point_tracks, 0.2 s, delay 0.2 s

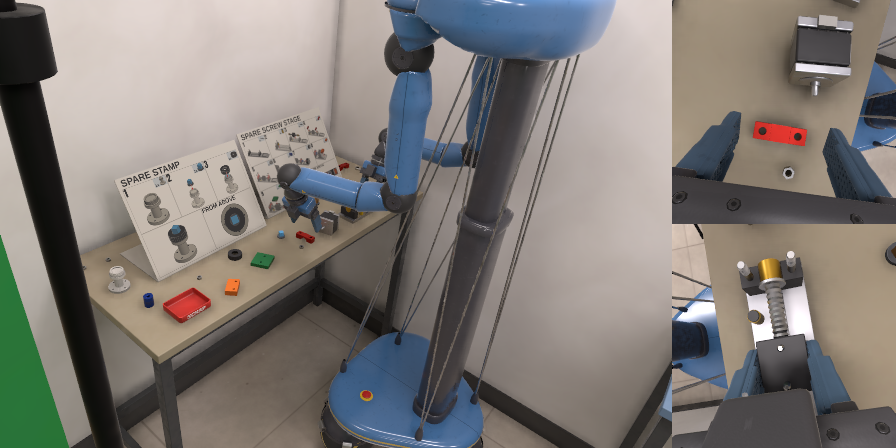R 106 -97 1835, -36 92 17, -76 -40 51, 44. L -95 -5 1633, 16 58 80, 84 34 -42, 80. Base. Camera 1782, 8 -85 -53
0: (377.1, 164.7, 1.815)
1: (371.6, 199.2, 1.819)
2: (357.6, 192.7, 1.851)
10: (297.0, 198.1, 1.537)
11: (318.2, 226.8, 1.612)
12: (292.6, 216.1, 1.654)
base: (0.000, 0.000, 0.000)

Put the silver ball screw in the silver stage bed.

0: (377.0, 165.0, 1.817)
1: (370.5, 198.9, 1.823)
2: (358.6, 193.5, 1.850)
10: (296.5, 198.4, 1.537)
11: (317.8, 227.1, 1.611)
12: (292.2, 216.4, 1.653)
base: (0.000, 0.000, 0.001)
